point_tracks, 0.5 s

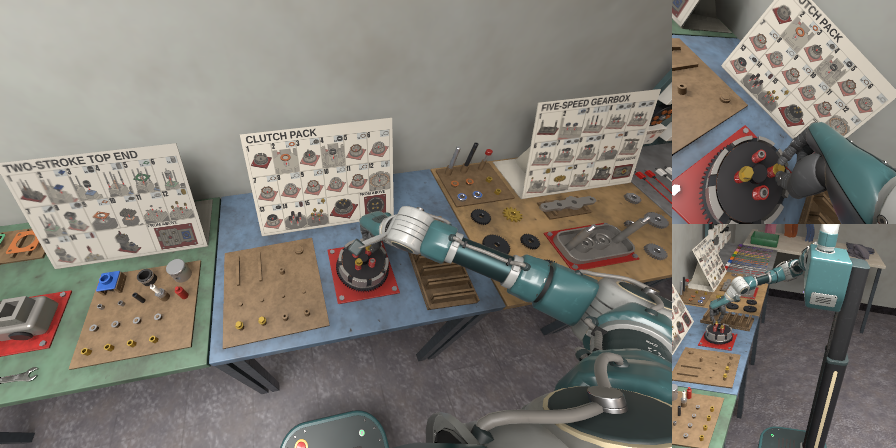R 86 55 743, 1 60 80, -38 -74 55, 0, tips 10 36 124, 16 57 125, 7 45 63, -10 42 56, -22 41 51. Base. Head -11 53. Camera 1528, 0 -60 -80
0: (372.8, 215.7, 0.647)
1: (369.9, 247.3, 0.737)
2: (366.5, 241.3, 0.748)
3: (0.010, 0.036, 0.124)
4: (0.016, 0.057, 0.125)
5: (0.007, 0.045, 0.063)
6: (-0.010, 0.042, 0.056)
7: (-0.022, 0.041, 0.051)
base: (0.000, 0.000, 0.000)
head: (-0.192, 0.924)

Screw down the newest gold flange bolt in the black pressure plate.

0: (372.6, 215.4, 0.645)
1: (369.4, 246.8, 0.736)
2: (366.6, 240.6, 0.748)
3: (0.010, 0.036, 0.123)
4: (0.016, 0.055, 0.125)
5: (0.007, 0.044, 0.063)
7: (-0.021, 0.041, 0.051)
